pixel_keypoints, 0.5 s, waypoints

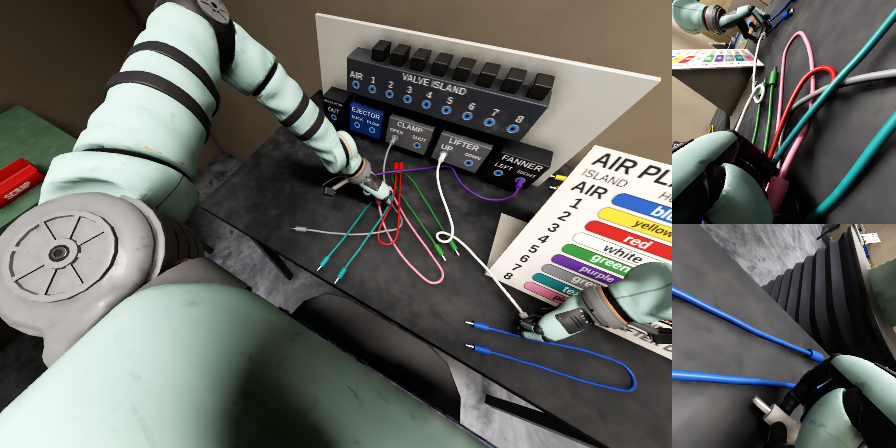R 390 199 466, -1 24 97, -85 50 -13, 2, tips 14 29 90, 15 48 92, 5 38 53. L 120 -61 627, 21 29 93, -88 -36 31, 0, tips 15 -33 90, 16 -42 91, 6 -37 53. Base. Head 30 56. Camera 533, -5 -49 -87

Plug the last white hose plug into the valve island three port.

R748661499688638499682644501t503516492i503485490m500500500 L540437499535463503548470495t499514500i498483500m499500509
